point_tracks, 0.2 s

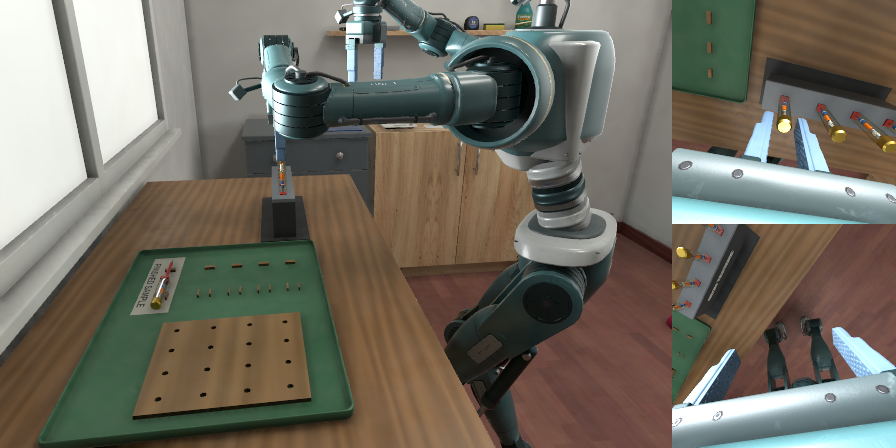R 72 -353 1163, 0 93 38, 55 -32 77, 110. L -119 -153 1054, 0 93 37, -12 -37 92, 26. Base. Camera 442, 0 -93 -38
0: (366.1, 20.7, 1.117)
1: (350.8, 77.4, 1.112)
2: (378.1, 73.0, 1.213)
10: (277.3, 95.6, 1.009)
11: (279.7, 149.9, 1.076)
12: (280.1, 155.1, 1.033)
base: (0.000, 0.000, 0.000)

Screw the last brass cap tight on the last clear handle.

0: (366.1, 20.7, 1.117)
1: (350.7, 77.5, 1.112)
2: (378.1, 73.0, 1.213)
10: (277.3, 95.6, 1.009)
11: (274.9, 150.4, 1.072)
12: (285.1, 154.6, 1.036)
